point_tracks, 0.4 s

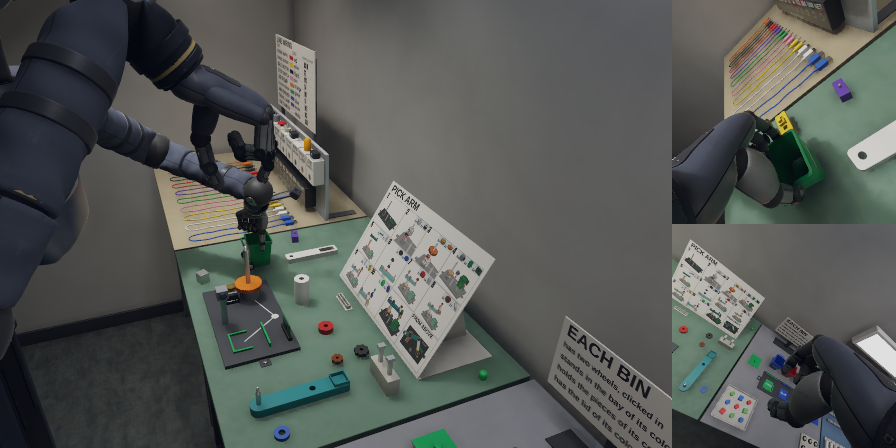R -113 -58 603, -1 88 47, 93 -16 33, 23, tips 14 21 124, 15 74 125, 6 43 74, -10 40 66, -21 39 59. L -218 45 1447, -2 89 46, 36 44 -83, 38, tips 15 -9 124, 15 -82 125, 6 -44 70, -10 -40 62, -21 -39 56. Base. Camera 788, 1 -88 -47
0: (230.5, 69.9, 0.547)
1: (220.8, 176.4, 0.596)
2: (256.7, 171.6, 0.610)
3: (0.014, 0.021, 0.124)
4: (0.015, 0.074, 0.125)
5: (0.006, 0.043, 0.074)
6: (-0.010, 0.040, 0.066)
7: (-0.021, 0.039, 0.059)
10: (255.5, 200.6, 1.392)
11: (260.3, 243.9, 1.423)
12: (255.5, 234.3, 1.471)
13: (0.015, -0.009, 0.124)
14: (0.015, -0.082, 0.125)
15: (0.006, -0.044, 0.070)
16: (-0.010, -0.040, 0.062)
17: (-0.021, -0.039, 0.056)
base: (0.000, 0.000, 0.000)

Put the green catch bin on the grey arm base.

0: (230.5, 69.9, 0.547)
1: (220.7, 176.4, 0.596)
2: (256.9, 171.6, 0.610)
3: (0.015, 0.021, 0.124)
4: (0.015, 0.073, 0.125)
5: (0.006, 0.044, 0.073)
10: (255.1, 198.0, 1.388)
11: (259.3, 240.2, 1.426)
12: (255.7, 233.2, 1.461)
13: (0.016, -0.028, 0.122)
14: (0.016, -0.063, 0.123)
15: (0.006, -0.044, 0.065)
16: (-0.010, -0.040, 0.058)
17: (-0.021, -0.039, 0.053)
